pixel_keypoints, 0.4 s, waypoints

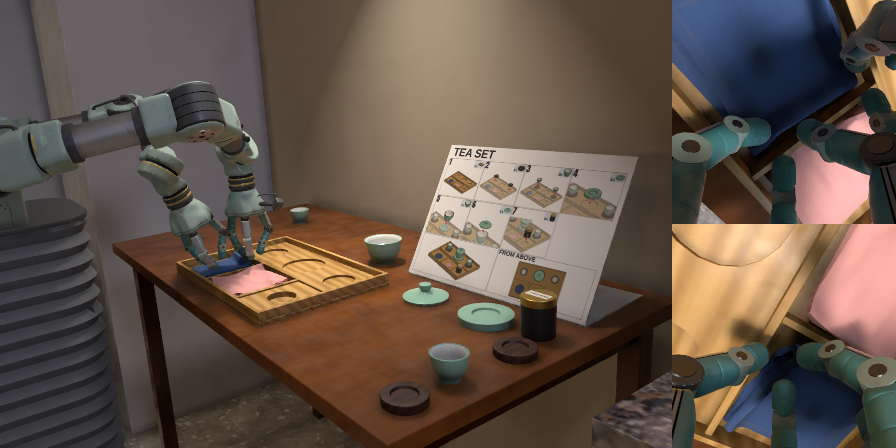R -198 63 1414, 10 96 26, -82 22 -52, 24, tips 0 -21 146, 17 9 146, -17 10 147. L -275 78 1364, 38 82 42, 74 -54 40, 22, tips 0 19 147, 17 -10 147, -16 -10 146. Base. Camera 442, -7 -97 -24

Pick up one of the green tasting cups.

R406432489420505488406510490t500501500i500500500m500500500 L350451489382511488369524490t500500500i500500500m500500500 B500500500
